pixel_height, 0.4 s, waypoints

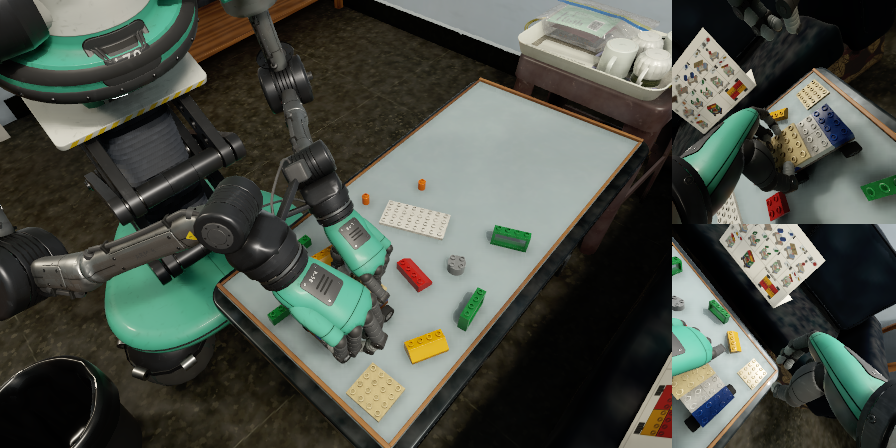R -30 516 268, 0 100 0, 91 0 -42, 29, tips 15 25 124, 24 69 125, 6 69 125, -10 40 66, -22 39 60. L -14 628 401, 0 100 0, -69 0 73, 29, tips 16 -17 109, 16 -78 109, 6 -45 63, -10 -43 56, -22 -42 51. Camera 699, -6 76 65, 100 8 0

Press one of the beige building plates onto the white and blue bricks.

R345330184500500500501t500500500i500500500m500500500r500500499l500500499 L359290068500500500485t501481494i503518493m500500500r500500500l500500500
